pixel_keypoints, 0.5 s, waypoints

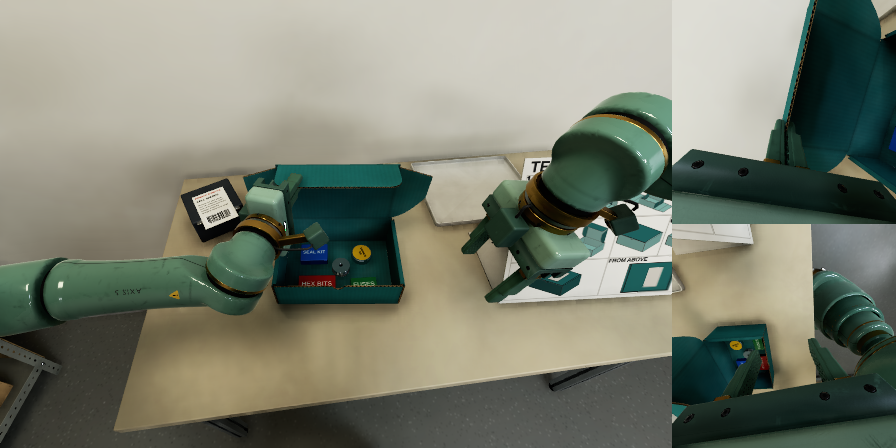R 205 64 431, -21 63 75, 17 78 -60, 66. L -70 -70 531, 26 -65 71, 0 74 68, 2. Base. Head 0 50. Camera 609, 0 -64 -77

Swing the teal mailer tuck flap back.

R706483500633531497659607504 L435537597460451530459443531
